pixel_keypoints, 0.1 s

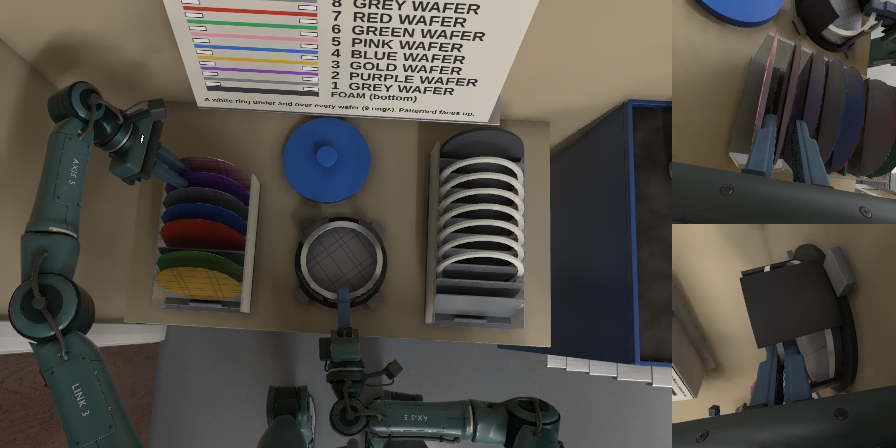R 13 127 1056, -4 -93 37, 2 37 93, 4. L -267 -83 1012, 53 42 73, -6 88 -47, 16. Base. Camera 1957, 0 -17 -98

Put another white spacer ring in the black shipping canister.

R509706516506604512506607508 L289371500343440500346414500 B500500500
